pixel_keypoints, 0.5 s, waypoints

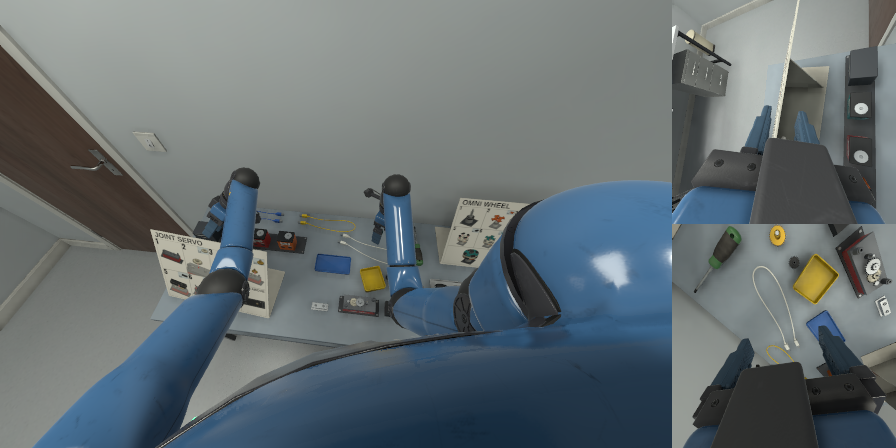R 168 22 859, 0 55 83, -57 69 -45, 94. L -400 19 779, -64 63 43, 17 -43 89, 36. Base. Head -22 56. Camera 1758, 0 -55 -83

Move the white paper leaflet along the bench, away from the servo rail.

R552478500 L390492538379521534368533536 B500500500
